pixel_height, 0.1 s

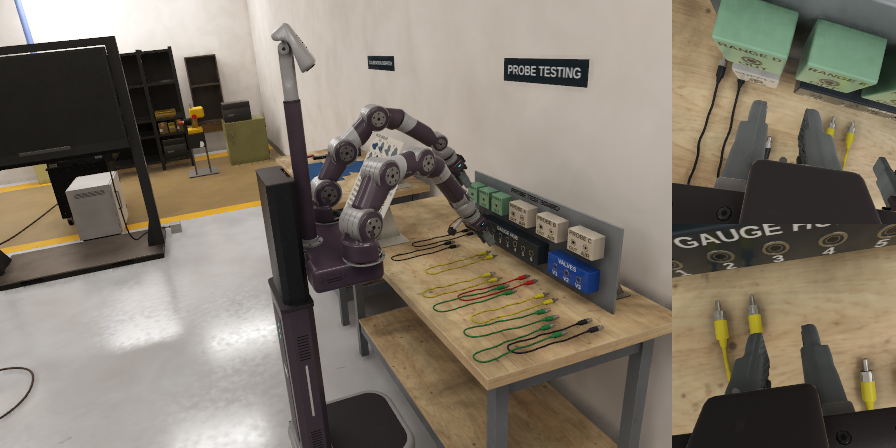R 489 765 1695, 51 84 18, 34 -1 -94, 28. L 454 598 1896, 50 84 21, 38 0 -93, 27. Base. Camera 867, -4 35 93, 99 10 0

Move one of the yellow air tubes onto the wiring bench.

R483243075501500500500 L464182269
